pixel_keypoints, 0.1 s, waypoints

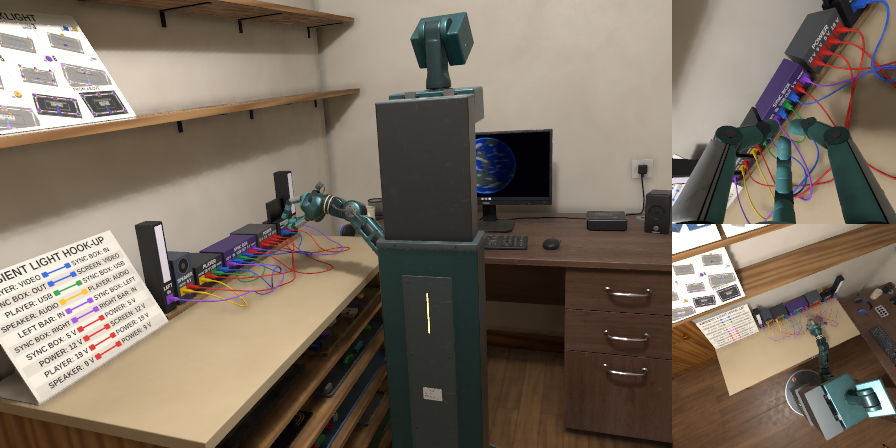R -153 -12 1807, -75 37 55, 51 85 11, 15, tips 0 -16 152, 14 8 153, -14 8 152. Base. Camera 1426, -9 -96 -25

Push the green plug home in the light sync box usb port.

R478471501448485500455502501t500500500i500500500m500500500 B500500500
